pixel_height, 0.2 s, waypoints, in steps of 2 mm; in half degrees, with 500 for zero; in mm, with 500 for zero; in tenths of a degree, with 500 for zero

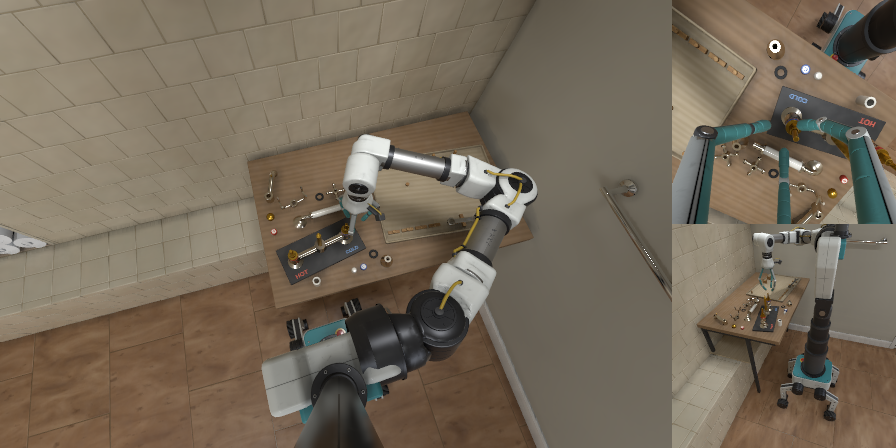R 56 931 368, 0 100 0, -96 0 -27, 42, tips 0 -28 200, 24 14 200, -24 14 199. Base. Camera 1865, 0 93 36, 100 0 0

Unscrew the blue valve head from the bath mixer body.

R346221467500516500501t500500500i500500500m500500500 B500500500
